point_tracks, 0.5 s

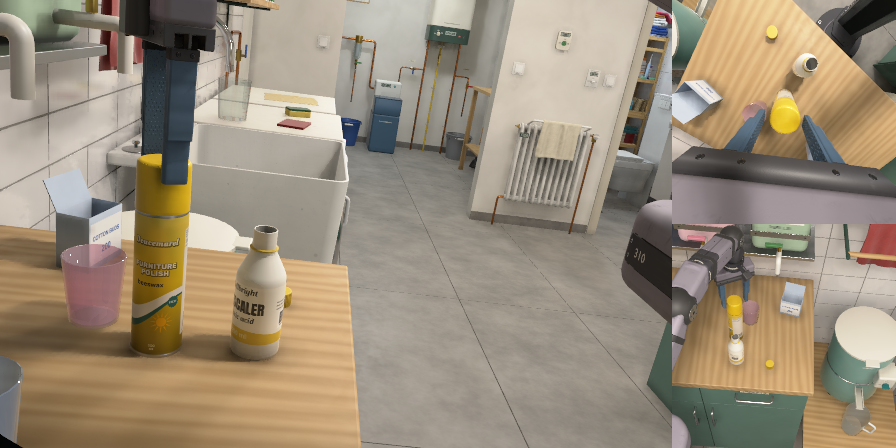R -177 -64 634, -13 94 30, 49 33 -81, 70. Camera 370, 13 -94 -31
0: (168.7, 40.1, 0.598)
1: (151.5, 150.8, 0.670)
2: (175.0, 172.2, 0.597)

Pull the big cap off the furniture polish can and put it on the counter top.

0: (169.1, 39.9, 0.598)
1: (152.5, 151.2, 0.667)
2: (174.5, 171.1, 0.600)
